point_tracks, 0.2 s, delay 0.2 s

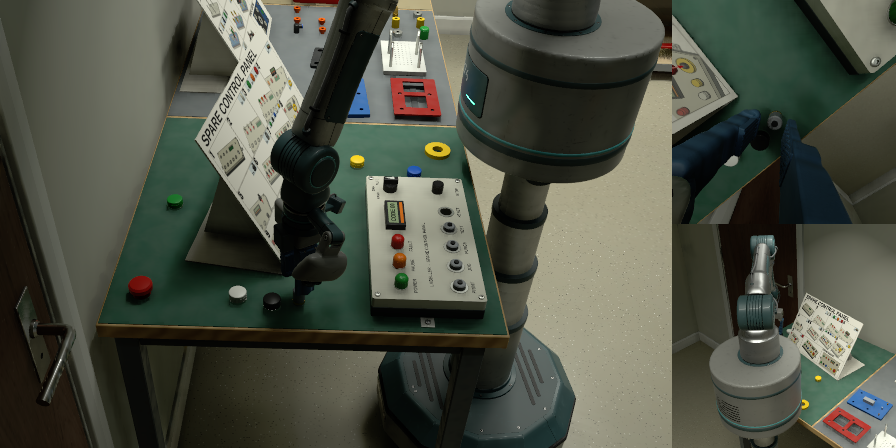R -54 100 1217, -4 77 64, 49 57 -65, 30. Base. Camera 911, 4 -77 -64
0: (302.9, 228.1, 1.140)
1: (295.0, 274.4, 1.234)
2: (309.1, 293.5, 1.201)
base: (0.000, 0.000, 0.000)

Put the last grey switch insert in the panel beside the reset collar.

0: (302.6, 240.0, 1.156)
1: (294.9, 284.8, 1.249)
2: (308.9, 304.0, 1.216)
